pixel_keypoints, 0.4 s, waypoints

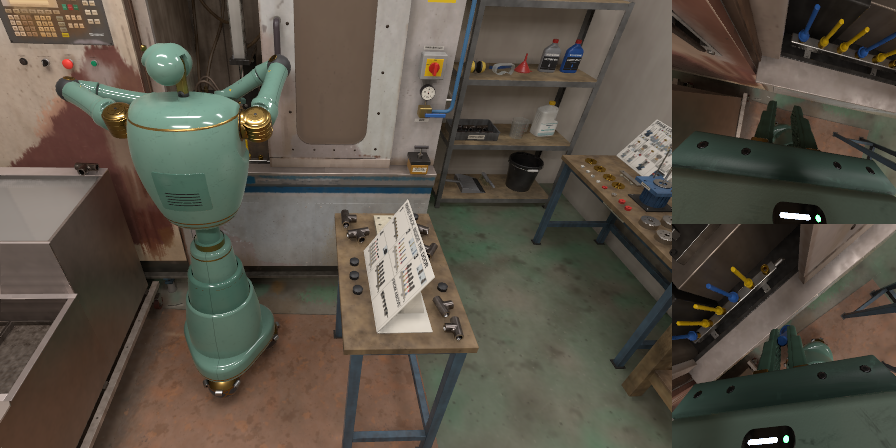R -447 -423 1910, 15 49 86, 91 28 -31, 11. L -766 -404 1870, -5 46 89, 100 1 5, 21. Base. Camera 1991, 3 -80 -61

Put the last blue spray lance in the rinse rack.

R394335519403362515406364516 L321340497335367497326367497 B500500500
